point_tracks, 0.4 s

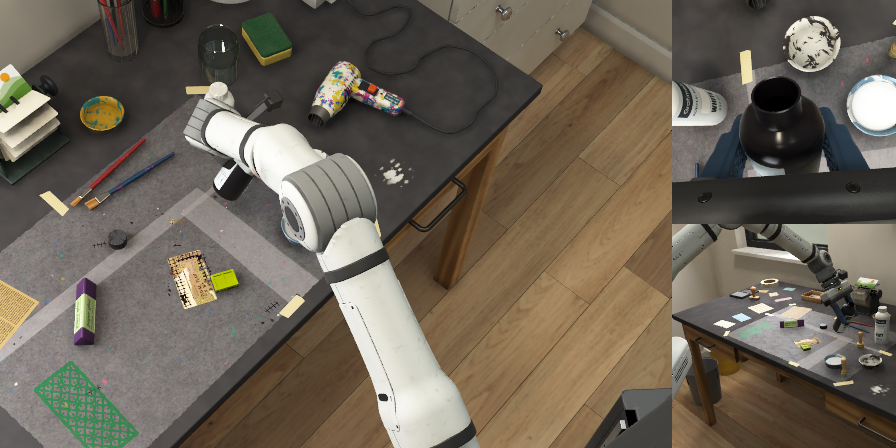R -131 -120 1852, 21 10 97, 68 70 -22, 52. Camera 2415, 6 -53 -84
0: (233.7, 138.2, 1.735)
1: (241.3, 135.8, 1.860)
2: (270.0, 165.8, 1.844)

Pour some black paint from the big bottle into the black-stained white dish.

0: (276.3, 123.9, 1.772)
1: (263.9, 134.3, 1.893)
2: (288.8, 163.1, 1.882)
